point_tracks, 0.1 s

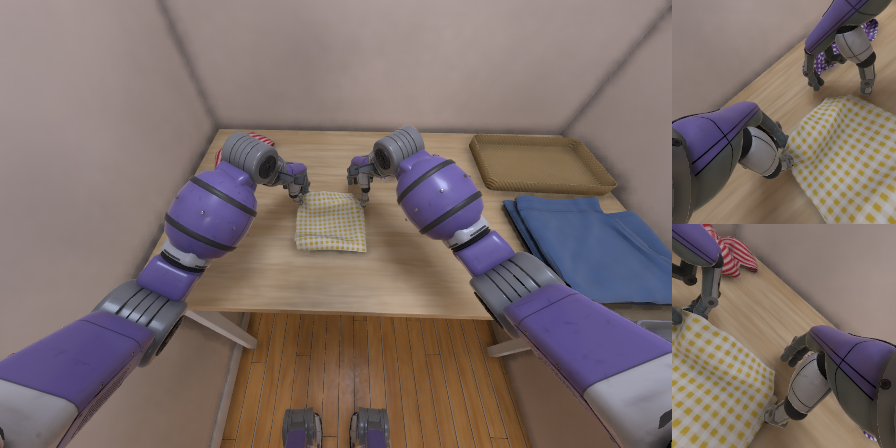R 60 -88 643, -6 62 78, -26 -76 59, 70, tips 15 4 124, 24 90 125, 6 90 125, -10 40 66. L -91 -63 611, 5 63 77, -25 76 -60, 0, tips 17 -42 123, 24 -57 125, 6 -56 125, -10 -43 56. Base. Head 0 54. Camera 1317, 0 -58 -81
0: (363.8, 152.1, 0.550)
1: (362.7, 202.1, 0.617)
2: (352.0, 179.2, 0.670)
3: (0.015, 0.004, 0.124)
4: (0.024, 0.090, 0.125)
5: (0.006, 0.090, 0.125)
6: (-0.010, 0.040, 0.066)
10: (290.1, 159.0, 0.518)
11: (298.1, 201.2, 0.605)
12: (300.7, 195.7, 0.617)
13: (0.017, -0.042, 0.123)
14: (0.024, -0.057, 0.125)
15: (0.006, -0.056, 0.125)
16: (-0.010, -0.043, 0.056)
base: (0.000, 0.000, 0.000)
head: (0.000, 0.950)

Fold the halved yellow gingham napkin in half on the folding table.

0: (363.8, 152.1, 0.550)
1: (362.7, 202.1, 0.617)
2: (351.9, 179.2, 0.670)
4: (0.024, 0.089, 0.125)
10: (289.4, 158.3, 0.512)
11: (297.6, 201.2, 0.598)
12: (300.3, 195.7, 0.610)
13: (0.017, -0.056, 0.117)
14: (0.022, -0.048, 0.122)
15: (0.005, -0.047, 0.120)
16: (-0.011, -0.043, 0.056)
